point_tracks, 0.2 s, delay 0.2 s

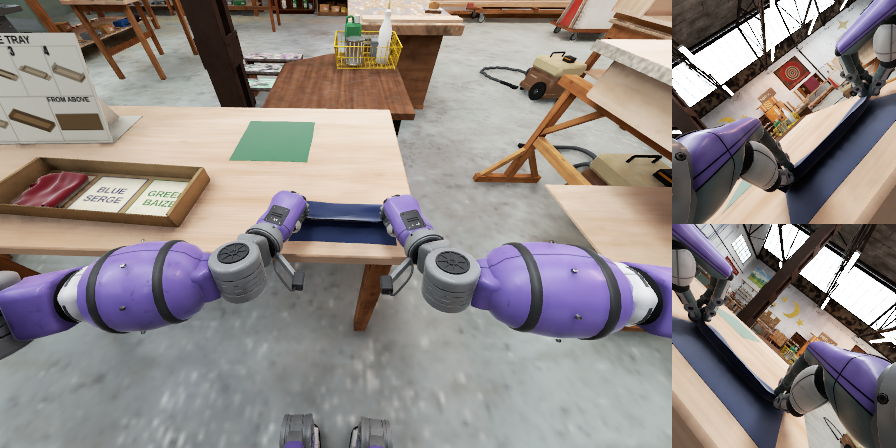R 116 -13 513, -2 4 100, -22 -97 3, 0, tips 15 39 125, 21 52 126, 4 53 125, -13 49 121. L -80 -20 519, 8 4 100, -29 96 -1, 0, tips 15 -40 125, 22 -54 126, 4 -53 126, -12 -49 122. Base. Camera 1272, 0 -62 -79
0: (402.6, 213.3, 0.394)
1: (386.5, 221.7, 0.513)
2: (384.5, 213.2, 0.514)
3: (0.015, 0.039, 0.125)
4: (0.021, 0.052, 0.126)
5: (0.004, 0.053, 0.125)
6: (-0.013, 0.049, 0.121)
10: (285.2, 209.3, 0.399)
11: (299.4, 218.6, 0.519)
12: (301.9, 210.3, 0.519)
13: (0.015, -0.040, 0.125)
14: (0.022, -0.054, 0.126)
15: (0.004, -0.053, 0.126)
16: (-0.012, -0.049, 0.122)
base: (0.000, 0.000, 0.000)

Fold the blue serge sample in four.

0: (404.9, 213.8, 0.381)
1: (389.4, 230.1, 0.499)
2: (384.4, 210.0, 0.502)
3: (0.015, 0.025, 0.125)
4: (0.021, 0.067, 0.126)
5: (0.004, 0.067, 0.125)
6: (-0.012, 0.066, 0.122)
10: (282.2, 209.2, 0.387)
11: (295.6, 226.5, 0.505)
12: (301.7, 206.8, 0.507)
13: (0.015, -0.026, 0.124)
14: (0.021, -0.067, 0.125)
15: (0.004, -0.067, 0.126)
16: (-0.012, -0.066, 0.122)
